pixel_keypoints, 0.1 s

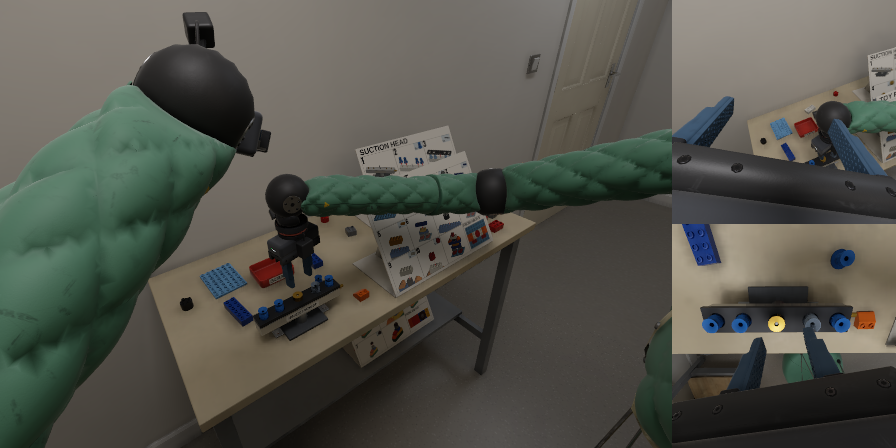R -85 120 813, 6 85 53, 67 -42 61, 44. L -168 -124 475, -28 -15 95, 94 18 30, 110. Base. Camera 660, -6 -85 -52

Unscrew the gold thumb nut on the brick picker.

R453515500450591500470570499 L371345500424380500324343500 B500500500
